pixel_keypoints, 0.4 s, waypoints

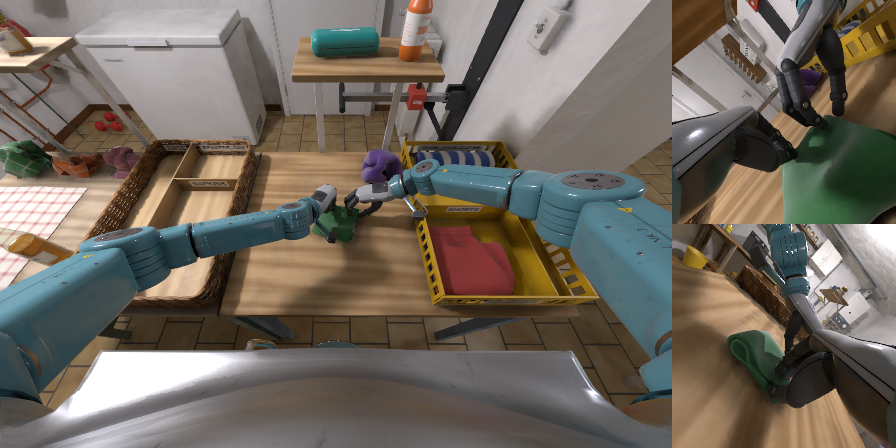R 62 -34 676, -33 48 81, -94 -25 -24, 18, tips 15 30 124, 21 64 125, 4 63 125. L -16 -52 693, 13 24 96, -35 92 -18, 0, tips 14 -49 122, 22 -45 124, 8 -51 126. Base. Head 0 57. Camera 582, 0 -54 -84

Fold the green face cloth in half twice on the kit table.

R528444501523484501514481512t500500500i500500500m500501500 L486452502493478501495469501t503482491i496514492m498511494 B500499500
